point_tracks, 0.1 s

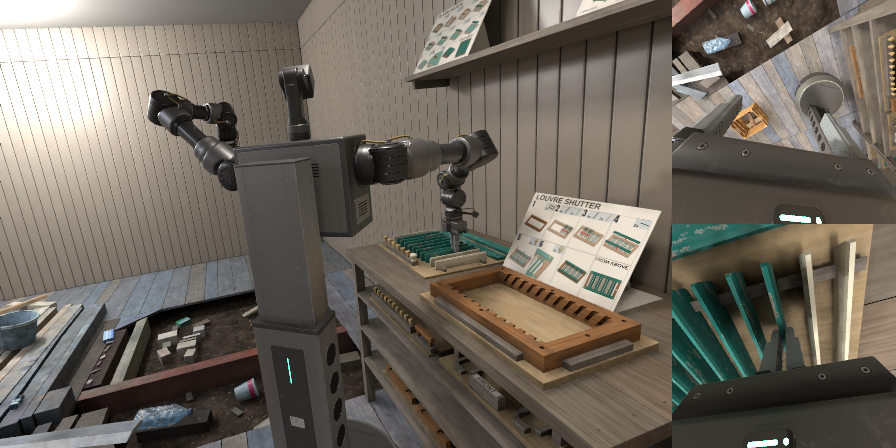R 483 98 1535, 11 97 23, 25 20 -95, 7. L -428 -176 1602, 11 97 24, 91 0 -41, 110. Base. Camera 560, -11 -97 -24
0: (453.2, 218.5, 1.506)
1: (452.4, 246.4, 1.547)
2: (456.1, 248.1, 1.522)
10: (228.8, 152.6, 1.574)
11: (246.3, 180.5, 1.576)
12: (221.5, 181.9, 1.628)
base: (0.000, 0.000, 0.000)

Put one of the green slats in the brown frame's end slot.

0: (453.0, 209.8, 1.497)
1: (452.7, 238.2, 1.535)
2: (455.4, 239.4, 1.516)
10: (228.7, 152.6, 1.574)
11: (246.2, 180.5, 1.575)
12: (221.4, 181.9, 1.628)
